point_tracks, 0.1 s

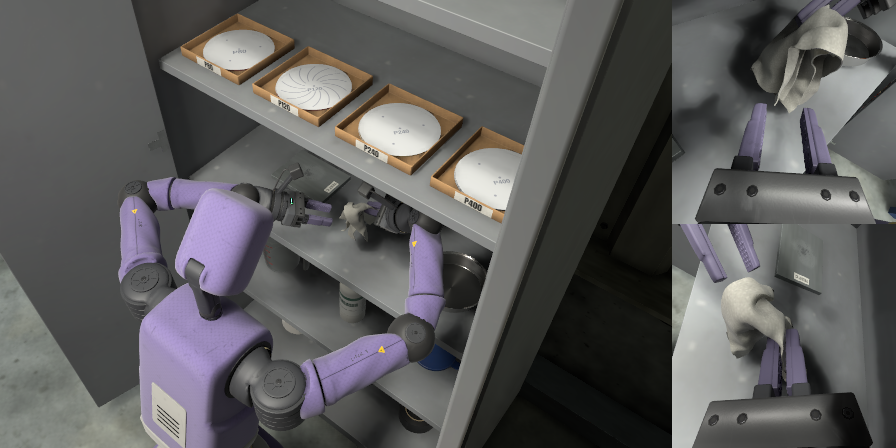R 75 -32 1324, -52 -15 84, 39 -92 7, 4. L -22 -20 1358, 94 18 29, 6 75 -66, 30. Camera 1110, 0 -66 -75
0: (405.8, 215.7, 1.223)
1: (368.7, 212.8, 1.323)
2: (373.0, 202.3, 1.325)
10: (270.7, 203.4, 1.324)
11: (325.4, 222.4, 1.342)
12: (324.2, 205.2, 1.375)

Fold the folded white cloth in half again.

0: (405.1, 215.7, 1.219)
1: (368.5, 211.4, 1.320)
2: (372.2, 202.6, 1.321)
10: (267.0, 206.0, 1.322)
11: (321.3, 226.3, 1.341)
12: (320.3, 208.9, 1.375)
